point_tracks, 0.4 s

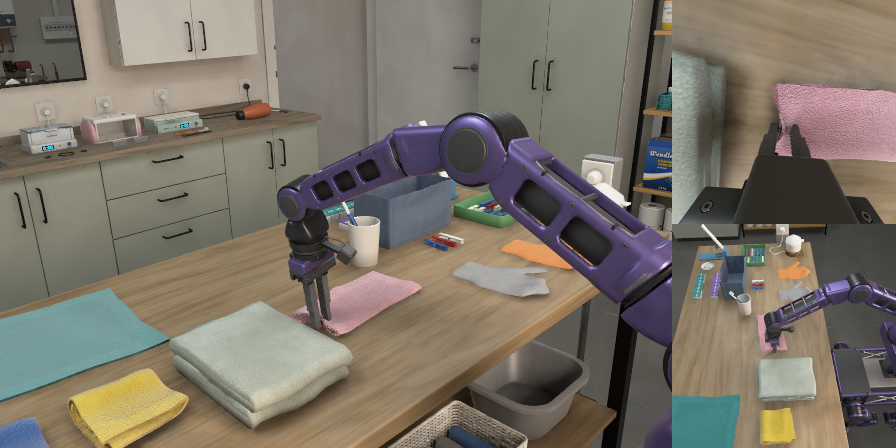R -28 175 1119, 12 90 42, 65 -39 65, 18. Camera 554, -4 -94 -33
0: (311.1, 260.6, 1.069)
1: (313.2, 321.8, 1.107)
2: (326.7, 311.8, 1.131)

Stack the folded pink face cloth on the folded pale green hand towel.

0: (312.2, 262.1, 1.070)
1: (316.1, 321.7, 1.112)
2: (325.8, 314.4, 1.130)
